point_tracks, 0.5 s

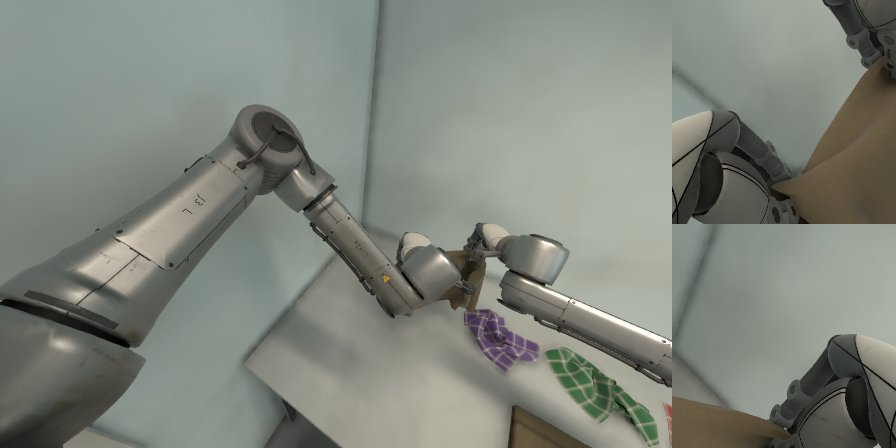R 368 76 695, -6 52 85, 23 -82 52, 1, tips 16 33 134, 24 49 134, 3 51 135, -11 51 131. L 194 104 665, -6 53 85, -22 82 -52, 3, tips 18 -47 133, 24 -66 135, 7 -65 136, -11 -59 131. Base. Head 9 40. Camera 1645, 0 -76 -65
0: (493.5, 228.8, 0.593)
1: (467.9, 254.0, 0.689)
2: (467.5, 247.2, 0.700)
3: (0.016, 0.033, 0.134)
4: (0.024, 0.049, 0.134)
5: (0.003, 0.051, 0.135)
6: (-0.011, 0.051, 0.131)
10: (424.3, 241.4, 0.563)
11: (407.8, 266.2, 0.659)
12: (408.4, 258.5, 0.671)
13: (0.018, -0.047, 0.133)
14: (0.024, -0.066, 0.135)
15: (0.007, -0.065, 0.136)
16: (-0.011, -0.059, 0.131)
base: (0.000, 0.000, 0.000)
head: (0.150, 0.700)

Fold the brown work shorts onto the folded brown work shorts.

0: (501.9, 239.4, 0.564)
1: (473.7, 261.2, 0.665)
2: (474.4, 254.6, 0.674)
3: (0.020, 0.065, 0.122)
4: (0.019, 0.035, 0.127)
5: (0.005, 0.042, 0.130)
6: (-0.011, 0.051, 0.132)
10: (422.6, 245.4, 0.552)
11: (406.5, 266.9, 0.653)
12: (408.1, 260.0, 0.662)
13: (0.020, -0.072, 0.121)
14: (0.022, -0.048, 0.128)
15: (0.006, -0.054, 0.131)
head: (0.152, 0.702)
